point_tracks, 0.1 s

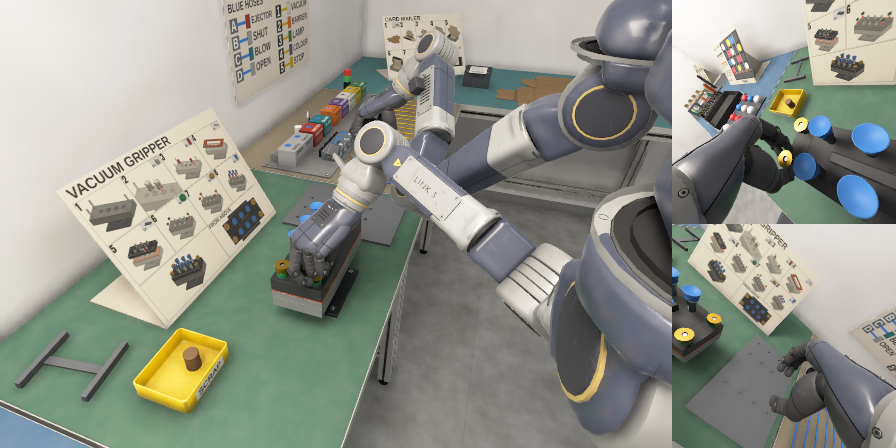R 86 -179 967, -1 82 57, -97 -13 18, 37, tips 15 21 124, 24 73 125, 6 73 126, -10 41 66, -22 39 60. L -35 82 715, 0 82 57, 85 -30 43, 18, tips 15 -30 124, 24 -62 126, 6 -64 125, -10 -40 61, -21 -39 56. Base. Camera 1411, 0 -82 -57
0: (375.5, 93.1, 0.898)
1: (384.6, 146.4, 0.961)
2: (360.3, 143.9, 0.972)
3: (0.015, 0.021, 0.124)
4: (0.024, 0.073, 0.125)
5: (0.006, 0.073, 0.126)
6: (-0.010, 0.041, 0.066)
7: (-0.022, 0.039, 0.060)
10: (312.6, 212.1, 0.646)
11: (324.2, 267.3, 0.723)
12: (304.7, 275.1, 0.707)
13: (0.015, -0.030, 0.124)
14: (0.024, -0.062, 0.126)
15: (0.006, -0.064, 0.125)
16: (-0.010, -0.040, 0.061)
17: (-0.021, -0.039, 0.056)
base: (0.000, 0.000, 0.000)

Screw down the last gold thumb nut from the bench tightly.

0: (375.8, 93.0, 0.897)
1: (384.9, 146.4, 0.961)
2: (360.3, 143.9, 0.971)
3: (0.015, 0.020, 0.124)
4: (0.024, 0.072, 0.125)
6: (-0.010, 0.041, 0.065)
7: (-0.021, 0.039, 0.060)
10: (313.1, 212.0, 0.645)
11: (321.7, 270.7, 0.715)
12: (308.1, 271.8, 0.713)
13: (0.016, -0.044, 0.120)
14: (0.023, -0.054, 0.123)
15: (0.006, -0.057, 0.122)
16: (-0.010, -0.040, 0.060)
17: (-0.020, -0.040, 0.055)
